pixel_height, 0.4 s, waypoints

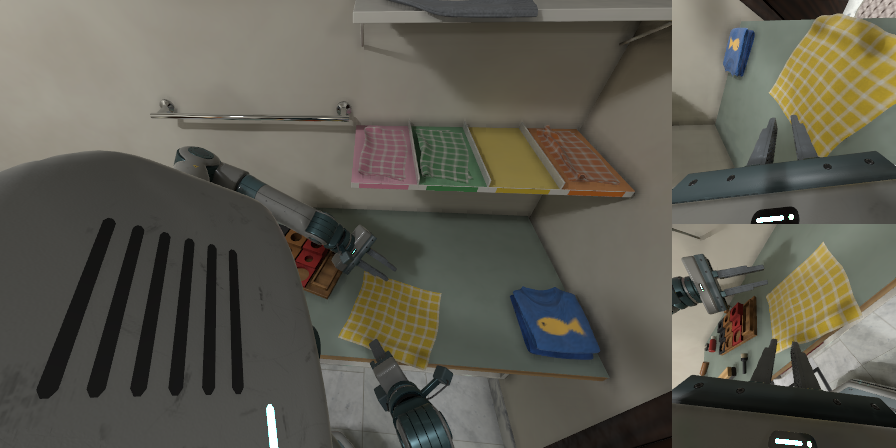R 83 743 311, -16 62 77, 50 72 -48, 26. L 132 745 546, 72 70 -3, -63 62 -47, 26. Base. Camera 834, -2 71 71, 100 3 0

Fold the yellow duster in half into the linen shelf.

R378350091 L387271089500500500500 B500499447
